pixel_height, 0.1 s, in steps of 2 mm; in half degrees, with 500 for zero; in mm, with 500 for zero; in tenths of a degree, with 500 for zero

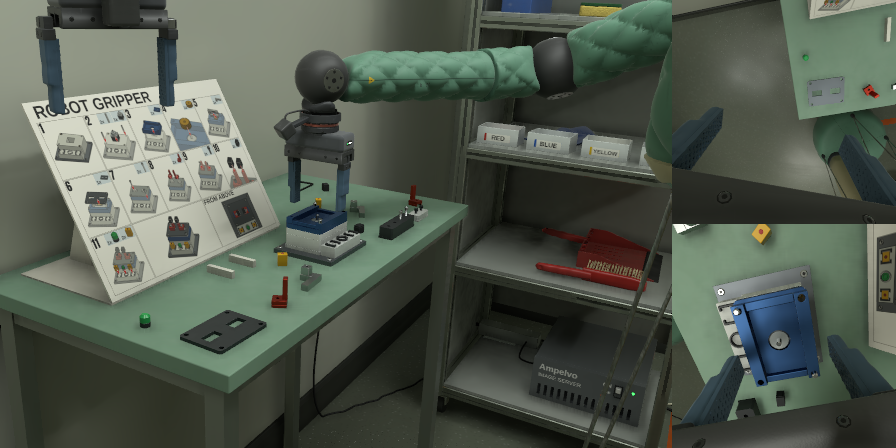R -18 337 1143, 0 100 0, -88 0 47, 80. L -235 115 748, 0 100 0, 79 0 61, 110. Base. Camera 1224, 1 32 95, 100 -4 0

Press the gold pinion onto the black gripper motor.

R314186449500482500500 L113097554 B500500500
